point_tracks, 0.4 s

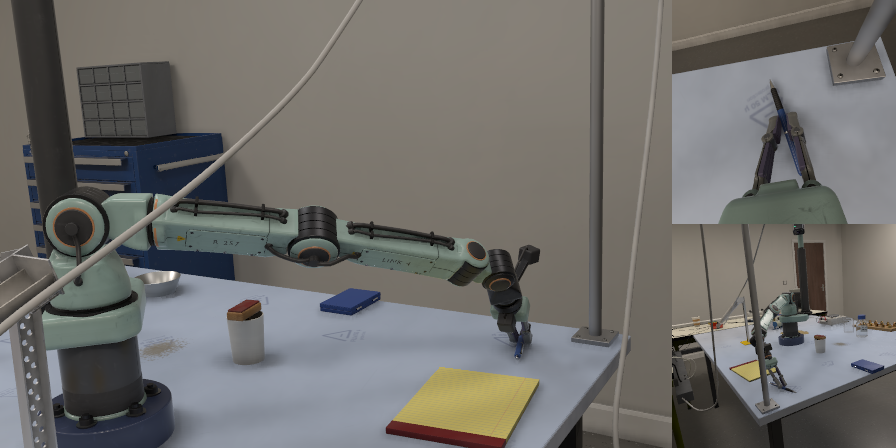R 295 177 1237, 34 56 75, 90 3 -44, 9. Camera 1211, -6 -98 -20
0: (505.5, 297.1, 1.147)
1: (509.8, 332.6, 1.243)
2: (527.9, 334.4, 1.231)

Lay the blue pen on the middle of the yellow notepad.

0: (510.5, 282.6, 1.079)
1: (504.5, 325.3, 1.175)
2: (518.1, 325.4, 1.170)
